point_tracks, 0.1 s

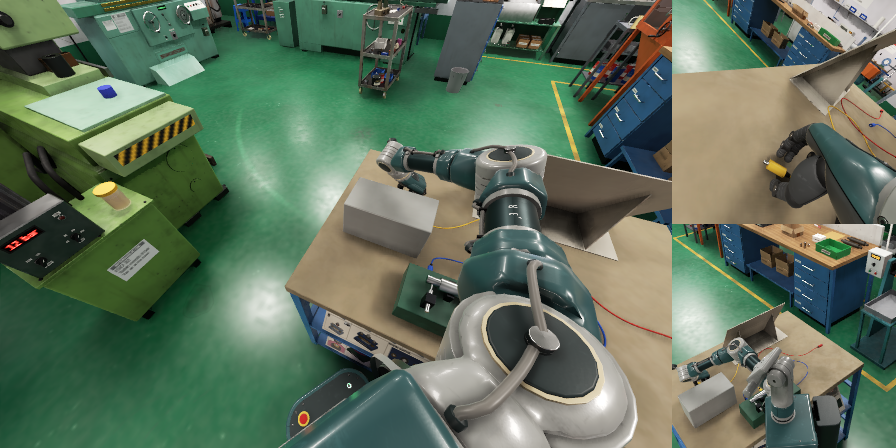R 267 -107 838, -1 51 86, 100 2 0, 31, tips 15 24 124, 24 70 126, 6 70 125, -10 40 66, -21 39 59. Base. Head -30 52. Camera 617, 0 -61 -79
0: (416.9, 171.6, 0.735)
1: (399.6, 194.2, 0.838)
2: (413.4, 194.5, 0.838)
3: (0.015, 0.024, 0.124)
4: (0.024, 0.070, 0.126)
5: (0.006, 0.070, 0.125)
6: (-0.010, 0.040, 0.066)
7: (-0.021, 0.039, 0.059)
base: (0.000, 0.000, 0.000)
head: (-0.522, 0.909)

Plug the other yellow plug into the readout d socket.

0: (416.3, 173.0, 0.739)
1: (399.1, 195.2, 0.842)
2: (412.9, 195.6, 0.842)
4: (0.023, 0.070, 0.125)
5: (0.006, 0.071, 0.125)
6: (-0.010, 0.040, 0.065)
head: (-0.520, 0.908)
